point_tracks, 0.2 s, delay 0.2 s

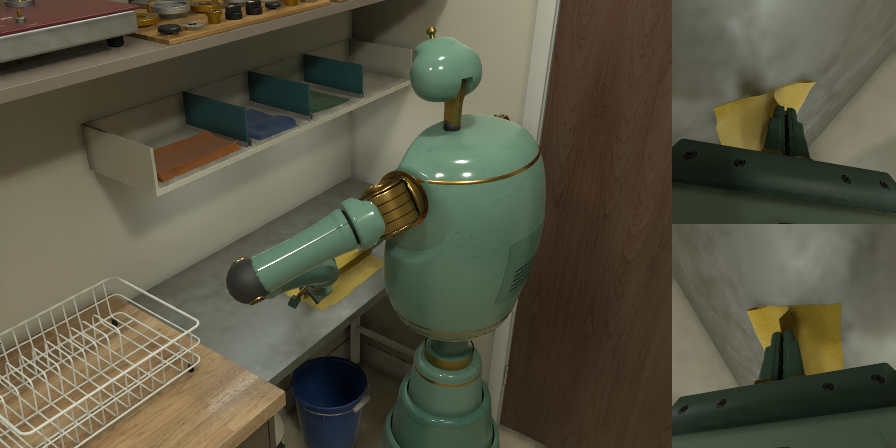R 106 61 1985, -47 55 70, 64 75 -16, 2. L -83 174 1793, -23 32 92, -62 -78 12, 2. Base. Camera 1919, -1 -88 -48
0: (392.1, 221.3, 1.902)
1: (368.3, 240.7, 1.987)
2: (373.2, 246.4, 1.983)
10: (312.9, 277.1, 1.683)
11: (301.5, 284.9, 1.794)
12: (306.6, 291.5, 1.792)
base: (0.000, 0.000, 0.000)

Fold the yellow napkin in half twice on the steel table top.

0: (397.5, 228.5, 1.903)
1: (373.1, 246.3, 1.990)
2: (378.3, 252.6, 1.987)
10: (318.3, 282.7, 1.683)
11: (305.0, 291.0, 1.792)
12: (310.3, 297.8, 1.790)
